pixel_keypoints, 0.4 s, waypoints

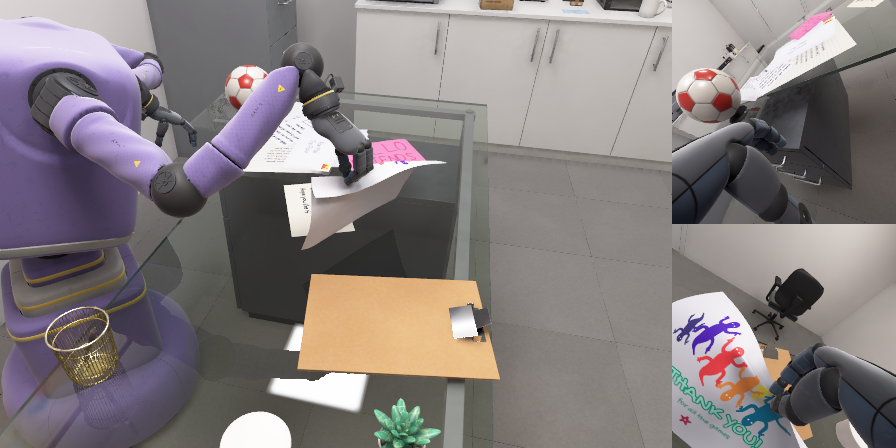R 25 -87 882, -1 81 59, 73 41 -54, 0, tips 17 34 106, 26 45 107, 7 45 107. L -457 -227 1414, -5 83 56, -85 26 -46, 83, tips 17 11 104, 26 -92 107, 7 -92 107. Camera 656, 0 -81 -59

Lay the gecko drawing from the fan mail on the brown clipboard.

R518355433513449444519459434t500514495i500492495m500495497 L334319500
